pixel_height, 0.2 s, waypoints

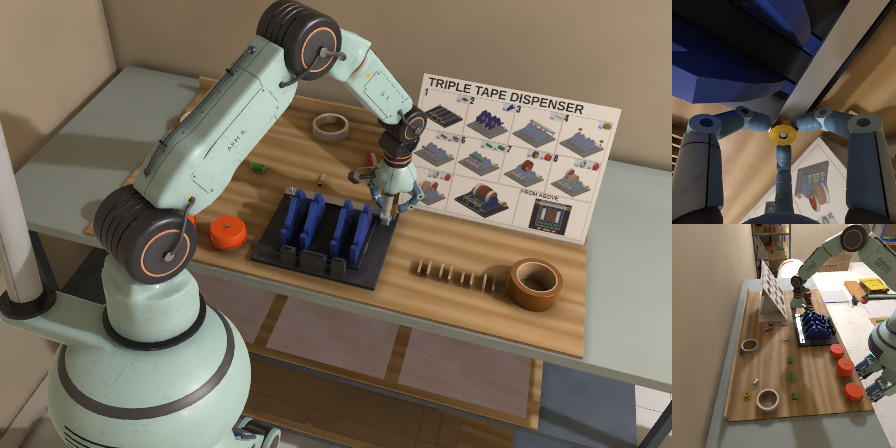R 154 994 1080, 0 100 0, 30 0 95, 32, tips 0 -24 133, 21 12 133, -21 12 132. Base. Camera 1035, 2 69 72, 100 -3 0

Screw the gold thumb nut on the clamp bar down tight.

R389211042500445500501t500500500i500500500m500500500 B500500500
